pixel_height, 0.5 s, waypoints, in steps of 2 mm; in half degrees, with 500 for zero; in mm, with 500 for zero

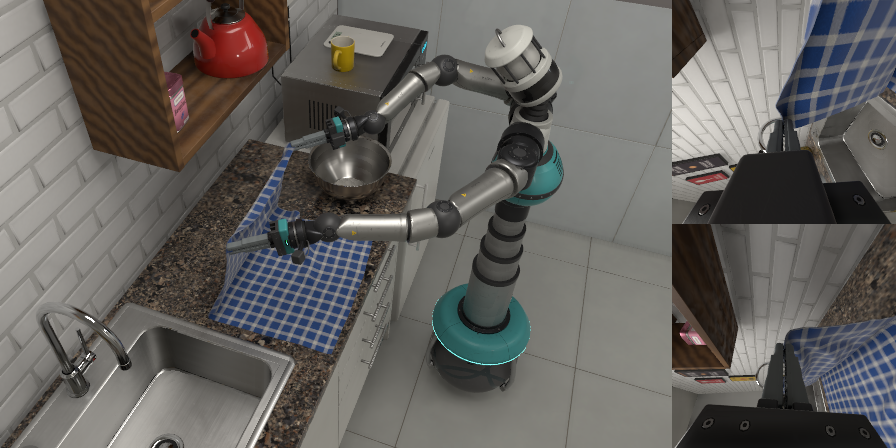R -110 1049 1389, -95 16 -27, 15 99 4, 2. L -237 1051 997, -98 19 -12, 18 98 2, 2. Camera 2241, 0 70 72, 100 0 0

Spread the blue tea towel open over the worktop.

R322170562507511469498 L266276560501521481498
